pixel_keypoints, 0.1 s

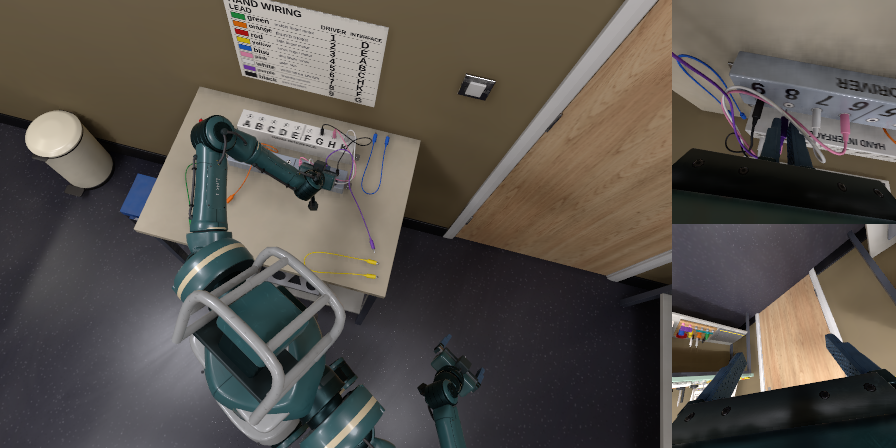R 350 360 1207, 50 -19 85, -68 -69 24, 110. L -36 -180 1417, 22 -37 90, -94 -33 9, 10. Base. Camera 1344, 3 -35 -93

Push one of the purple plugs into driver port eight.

R614726500 L477431502484414502490417503 B500500500
